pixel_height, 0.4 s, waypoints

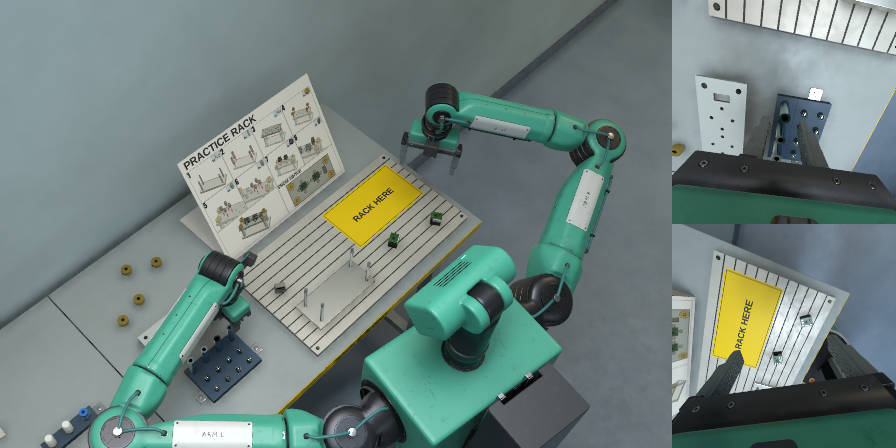R 283 1422 1172, -1 100 0, 97 1 -24, 110. L -174 1526 791, 0 100 -1, 72 0 -70, 36. Base. Camera 1616, 4 82 57, 100 -4 0

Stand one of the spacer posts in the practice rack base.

R427163193 L229329048 B500500500
